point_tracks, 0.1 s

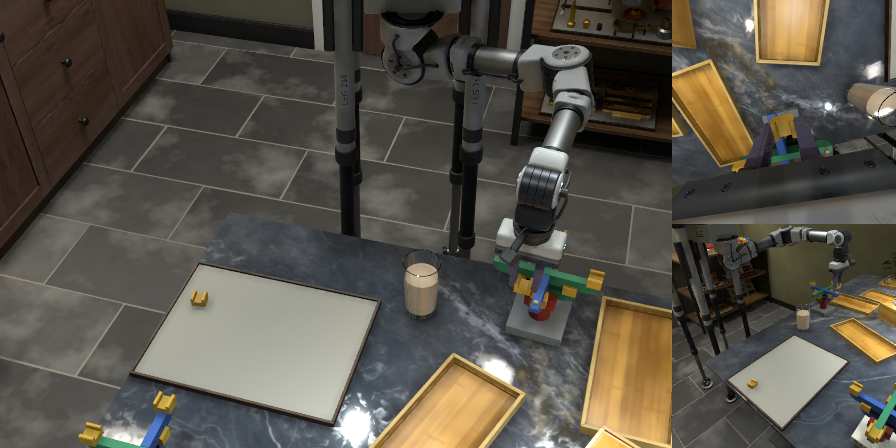R 338 104 1567, 4 73 68, -92 -25 31, 30. Base. Camera 1358, -4 -74 -68
0: (531.3, 232.2, 1.486)
1: (537.2, 284.3, 1.559)
2: (510.0, 277.0, 1.575)
base: (0.000, 0.000, 0.000)

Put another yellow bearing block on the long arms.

0: (545.6, 239.1, 1.498)
1: (548.4, 289.9, 1.573)
2: (526.7, 284.2, 1.585)
